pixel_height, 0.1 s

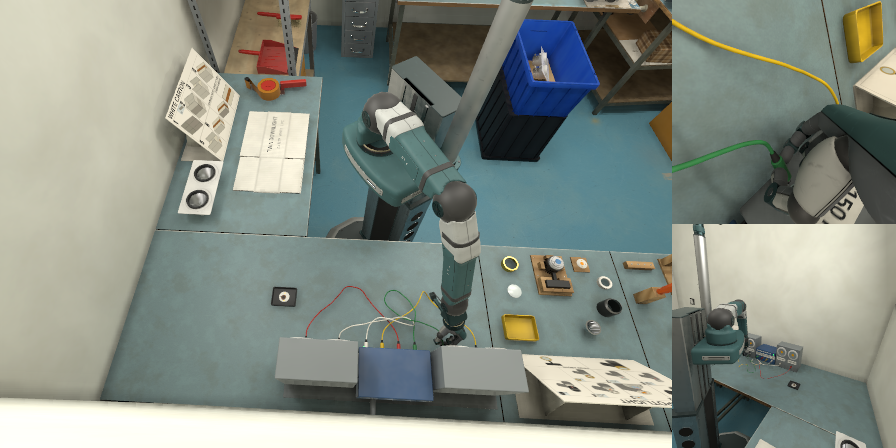R 362 1234 189, -43 77 -47, 88 47 -5, 2, tips 18 34 107, 20 57 108, 7 46 62. Base. Camera 1267, 1 88 47, 100 -1 0

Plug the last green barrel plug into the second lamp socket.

R441346036505504500498t501508496i501492495m500500500 B500500500
